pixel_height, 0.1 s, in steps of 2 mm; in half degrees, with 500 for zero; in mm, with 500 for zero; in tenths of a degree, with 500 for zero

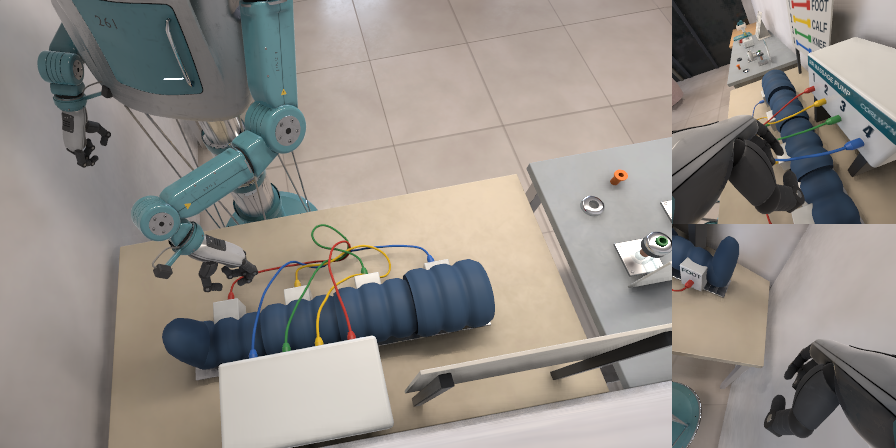R -652 857 642, 7 99 16, -38 17 -91, 16, tips 17 25 106, 17 69 108, 7 44 74. L -277 841 274, -10 90 -42, -93 -23 -28, 16, tips 17 -25 107, 17 -69 108, 6 -44 74. Base. Camera 1928, -6 90 44, 100 7 0

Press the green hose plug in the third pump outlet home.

R101151536500500500501t499500500i500500500m500500500 L243298545498504495501t500500500i500500500m500500500
